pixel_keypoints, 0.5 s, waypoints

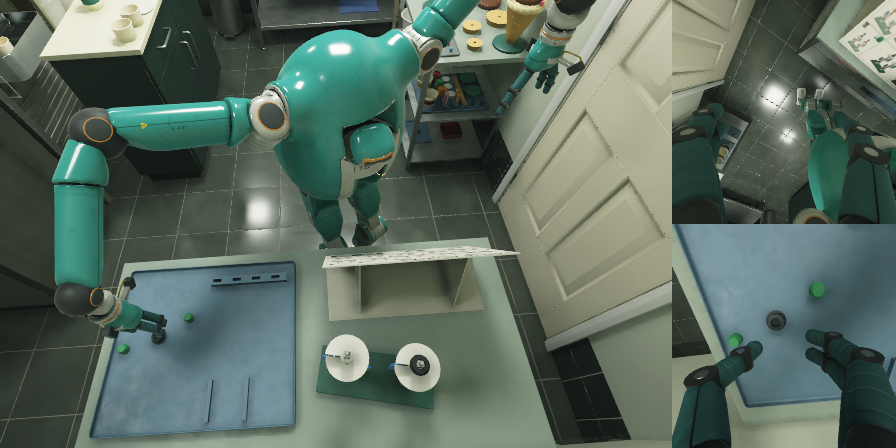R -459 252 835, 3 51 86, 100 -1 -4, 47, tips 0 -33 145, 12 31 146, -12 32 146. L 453 -306 842, 3 52 86, -83 49 -26, 126, tips 0 75 145, 12 -74 147, -12 -74 147. Base. Camera 939, -3 -51 -86

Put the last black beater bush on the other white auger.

R289641569301660560329661560t500500500i500501500m500500500 L709240500 B500500500
